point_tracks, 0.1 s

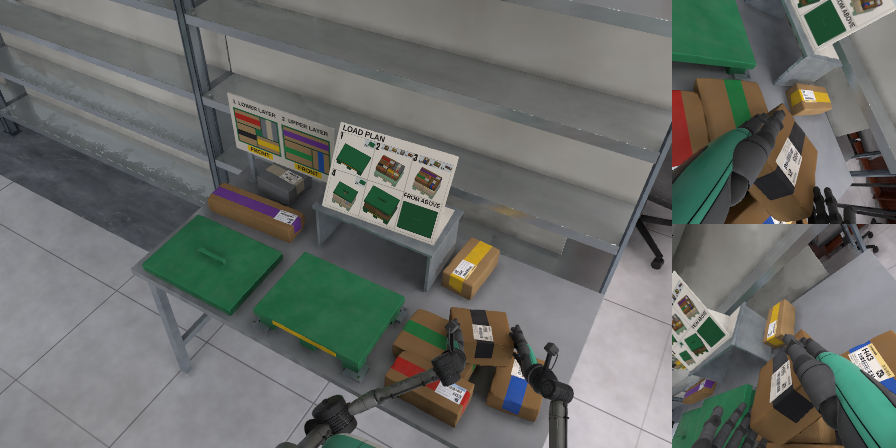R 432 333 1659, -84 -16 52, 54 -28 79, 29, tips 56 104 74, 27 143 97, 4 152 104, -18 148 94, -39 124 84. L 396 318 1666, 89 -5 45, 45 14 -88, 30, tips 56 -104 74, 27 -143 96, 4 -154 101, -19 -147 95, -40 -126 80. Base. Camera 1643, -3 -72 -70
0: (537.4, 357.0, 1.596)
1: (489.9, 349.0, 1.639)
2: (495.9, 341.0, 1.678)
3: (0.056, 0.104, 0.074)
4: (0.027, 0.143, 0.097)
5: (0.004, 0.152, 0.104)
6: (-0.018, 0.148, 0.094)
7: (-0.039, 0.124, 0.084)
10: (443.9, 345.0, 1.612)
11: (485.5, 341.5, 1.644)
12: (473.4, 335.9, 1.688)
13: (0.056, -0.104, 0.074)
14: (0.027, -0.143, 0.096)
15: (0.004, -0.154, 0.101)
16: (-0.019, -0.147, 0.095)
17: (-0.040, -0.126, 0.080)
base: (0.000, 0.000, 0.000)

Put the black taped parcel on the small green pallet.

0: (532.4, 355.7, 1.600)
1: (484.9, 348.4, 1.636)
2: (490.1, 340.1, 1.677)
3: (0.056, 0.104, 0.075)
5: (0.001, 0.153, 0.103)
6: (-0.011, 0.127, 0.113)
7: (-0.038, 0.118, 0.091)
10: (446.3, 345.6, 1.611)
11: (487.4, 341.6, 1.643)
12: (479.4, 337.6, 1.675)
13: (0.056, -0.104, 0.075)
15: (0.001, -0.140, 0.114)
16: (-0.016, -0.132, 0.109)
17: (-0.041, -0.124, 0.082)
